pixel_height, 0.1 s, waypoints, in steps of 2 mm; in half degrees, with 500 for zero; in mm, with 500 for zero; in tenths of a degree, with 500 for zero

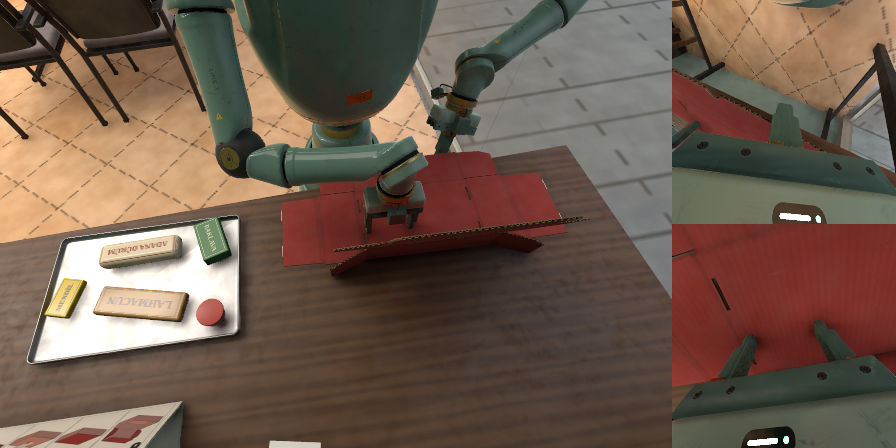R 83 667 381, 0 100 0, 99 0 11, 81. L 225 694 590, -26 87 -43, 94 33 11, 0. Base. Camera 1482, -4 86 50, 100 5 0

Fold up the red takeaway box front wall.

R388226403500500499499 L439154402499500501500 B500500500
